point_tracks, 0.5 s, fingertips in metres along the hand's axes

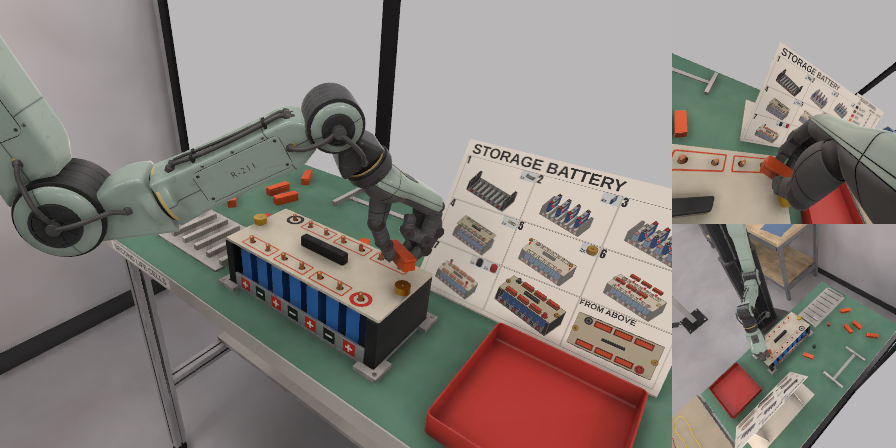R 101 42 727, -2 87 49, 94 -15 30, 16, tips 20 41 147, 30 75 149, 7 76 148, -13 51 67. Base. Camera 1414, 2 -87 -49
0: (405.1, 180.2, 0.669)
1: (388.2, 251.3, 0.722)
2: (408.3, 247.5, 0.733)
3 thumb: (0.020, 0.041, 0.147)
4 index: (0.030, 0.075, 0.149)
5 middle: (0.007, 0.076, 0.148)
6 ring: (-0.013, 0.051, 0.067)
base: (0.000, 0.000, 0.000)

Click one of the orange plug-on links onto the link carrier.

0: (397.0, 177.5, 0.708)
1: (387.3, 245.3, 0.761)
2: (394.4, 240.3, 0.775)
3 thumb: (0.023, 0.070, 0.134)
4 index: (0.028, 0.057, 0.143)
5 middle: (0.008, 0.062, 0.142)
